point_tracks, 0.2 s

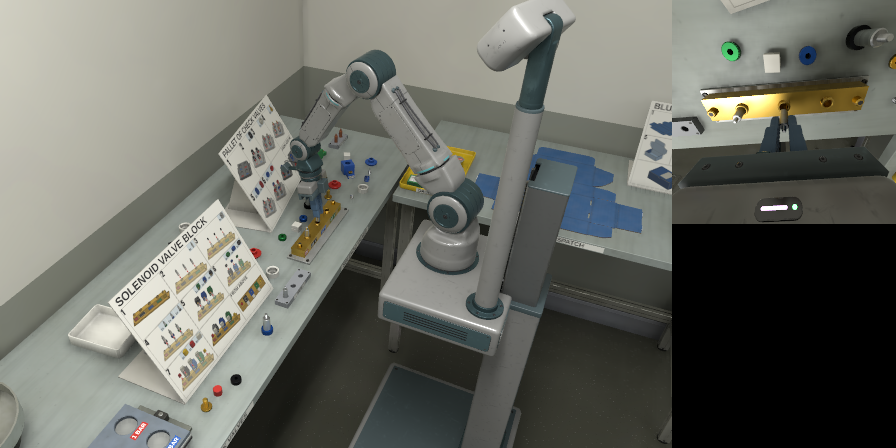R -55 -38 1823, 15 83 54, 40 -55 74, 12. Base. Camera 1148, 1 -80 -60
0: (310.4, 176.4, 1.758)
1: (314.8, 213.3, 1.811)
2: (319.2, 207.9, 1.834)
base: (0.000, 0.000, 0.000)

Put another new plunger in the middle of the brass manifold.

0: (309.5, 176.1, 1.760)
1: (314.7, 212.0, 1.817)
2: (317.4, 208.5, 1.832)
